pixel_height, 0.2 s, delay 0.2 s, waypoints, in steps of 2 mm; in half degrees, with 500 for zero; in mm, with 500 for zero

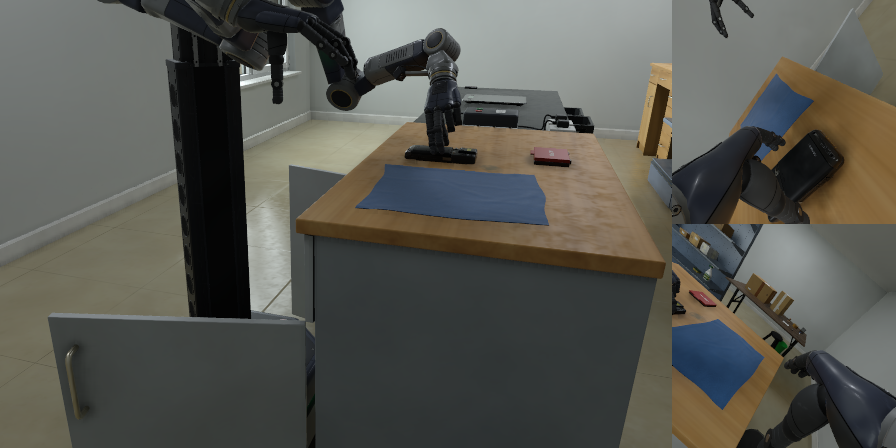R -32 96 855, 34 94 -4, 93 -34 -12, 96, tips 15 -12 123, 21 106 124, 4 106 125, -13 107 122, -28 104 102. L 237 268 1242, 21 97 -13, 34 5 94, 96, tips 15 9 124, 24 -102 125, 6 -103 125, -10 -40 66, -22 -39 60. Camera 1151, 0 35 94, 100 -1 0

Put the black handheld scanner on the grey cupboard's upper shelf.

R312082528500501500500 L440151432500500500500t500500500i500500500r500500499l500500499
